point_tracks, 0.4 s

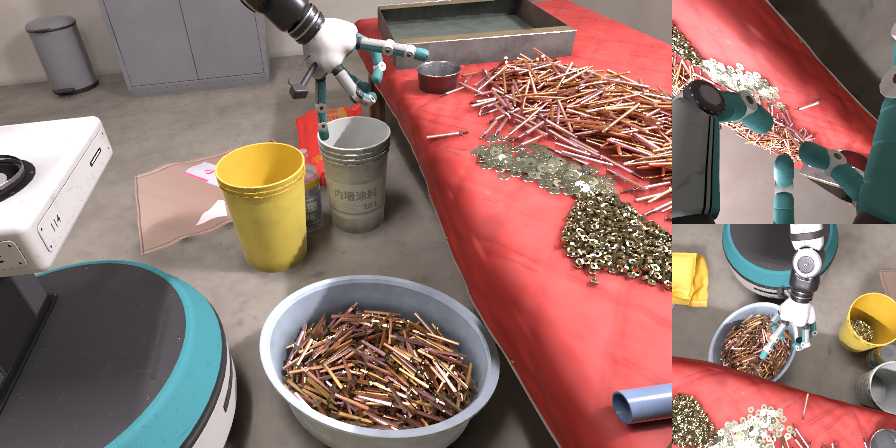R 68 -232 830, 70 52 49, 5 -72 69, 31, tips 0 -28 132, 111 -36 130, 12 17 131, -13 17 131, -111 -36 130. Camera 928, -7 -79 -60
0: (324.7, 42.9, 0.772)
1: (373.7, 98.6, 0.812)
2: (373.5, 83.4, 0.848)
3: (0.000, -0.028, 0.132)
4: (0.111, -0.036, 0.130)
5: (0.012, 0.017, 0.131)
6: (-0.013, 0.017, 0.131)
7: (-0.111, -0.036, 0.130)

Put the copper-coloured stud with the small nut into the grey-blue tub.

0: (349.5, 51.8, 0.818)
1: (395.9, 103.3, 0.856)
2: (395.2, 88.1, 0.892)
3: (0.000, -0.025, 0.133)
4: (0.113, -0.036, 0.129)
5: (0.014, 0.020, 0.132)
6: (-0.014, 0.020, 0.132)
7: (-0.113, -0.036, 0.129)
